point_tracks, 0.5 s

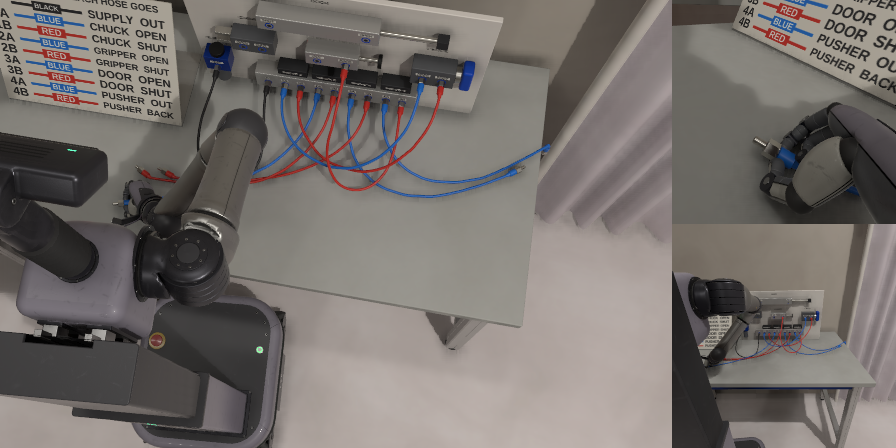R -472 -45 1598, -59 31 75, -12 -95 30, 1, tips 15 27 90, 15 47 91, 5 36 56, -9 34 52. Base. Camera 2281, -2 -30 -95
0: (145.3, 184.2, 1.509)
1: (124.4, 207.4, 1.595)
2: (124.1, 198.5, 1.601)
3: (0.015, 0.027, 0.090)
4: (0.015, 0.047, 0.091)
5: (0.005, 0.036, 0.056)
6: (-0.009, 0.034, 0.052)
base: (0.000, 0.000, 0.000)

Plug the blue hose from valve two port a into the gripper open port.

0: (146.0, 181.1, 1.490)
1: (124.1, 203.6, 1.577)
2: (124.1, 195.1, 1.583)
3: (0.017, 0.041, 0.083)
4: (0.019, 0.033, 0.083)
5: (0.005, 0.037, 0.053)
6: (-0.009, 0.034, 0.049)
